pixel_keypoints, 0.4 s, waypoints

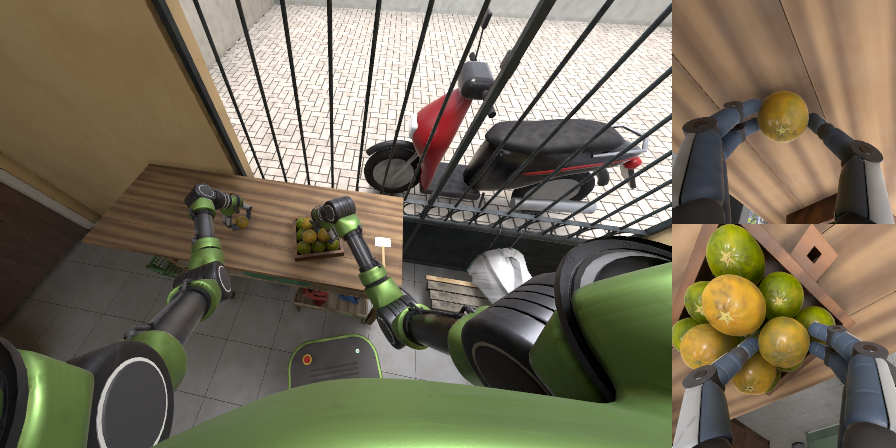R -45 40 884, 0 53 85, 80 51 -32, 54, tips 0 -36 145, 12 35 147, -12 35 147. L -408 -11 970, 0 54 84, 67 -63 40, 48, tips 0 33 145, 12 -33 147, -12 -32 146. Base. Camera 845, 0 -54 -84

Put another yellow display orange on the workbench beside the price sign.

R486488502483508498493519505t500508499i500495499m500494499 L395469501413486504398504498t500508500i500493500m500493500 B500500500
